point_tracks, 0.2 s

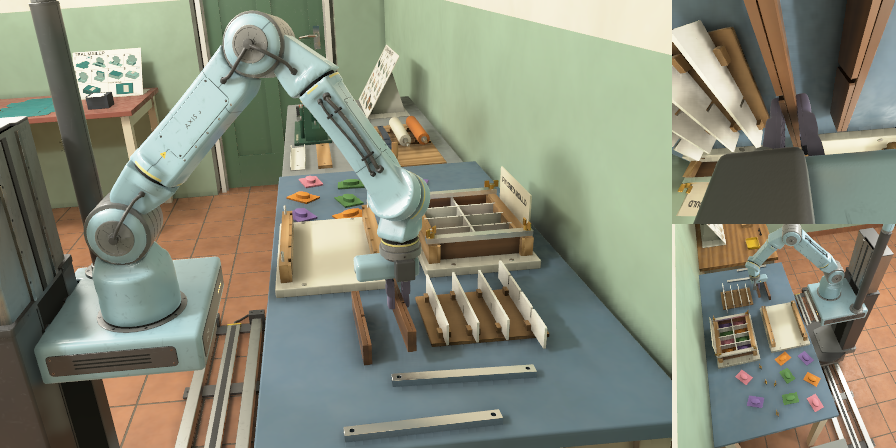R 114 132 1070, 7 92 39, -99 11 -7, 13. Base. Camera 603, -7 -92 -39
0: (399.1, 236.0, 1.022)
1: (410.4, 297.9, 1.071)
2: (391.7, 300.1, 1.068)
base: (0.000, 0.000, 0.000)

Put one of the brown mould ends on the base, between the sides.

0: (396.1, 226.4, 1.021)
1: (403.8, 289.2, 1.069)
2: (392.5, 290.7, 1.067)
